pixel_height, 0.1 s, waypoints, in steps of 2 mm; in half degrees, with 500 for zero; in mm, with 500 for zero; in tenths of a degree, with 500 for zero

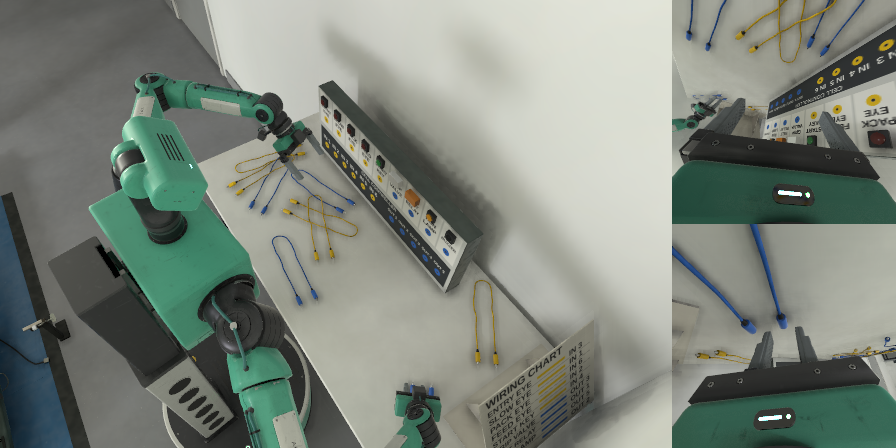R 220 1290 343, 9 76 64, -99 0 14, 34. L -77 1061 961, 56 77 -32, 50 0 87, 110. Base. Camera 2127, 0 82 57, 100 0 0

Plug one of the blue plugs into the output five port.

R413389416500500500500 L309162533500500500500 B501500500
